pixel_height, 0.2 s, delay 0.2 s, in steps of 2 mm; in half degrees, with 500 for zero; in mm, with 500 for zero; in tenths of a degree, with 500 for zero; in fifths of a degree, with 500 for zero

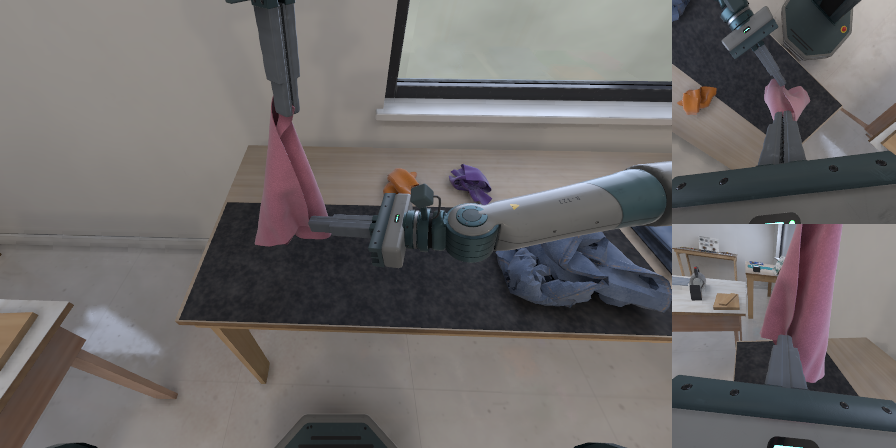R -36 394 343, -92 26 29, 31 0 95, 0. L -66 176 368, 0 100 0, -67 -1 -74, 2. Base. Head 0 49. Camera 638, 0 75 66, 100 0 0

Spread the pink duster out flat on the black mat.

R316223122500500500500 L286103231500500500498
